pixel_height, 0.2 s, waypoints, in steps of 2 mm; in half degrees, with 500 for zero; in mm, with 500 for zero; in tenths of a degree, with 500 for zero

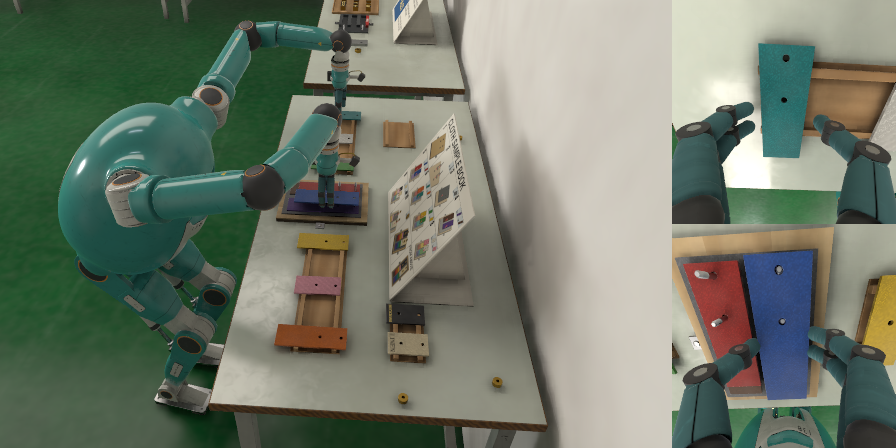R -13 907 1212, 1 100 0, -7 0 -100, 51, tips 0 -35 145, 12 33 146, -12 33 146. L 21 923 1729, 0 100 0, -7 0 -100, 66, tips 0 42 145, 12 -41 147, -12 -41 147. Base. Camera 1813, 1 64 77, 100 -1 0

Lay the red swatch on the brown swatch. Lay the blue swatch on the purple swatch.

R327197450500500501485t500511498i500490498m500492499 L339107445501500502501t500500501i500500500m500500500
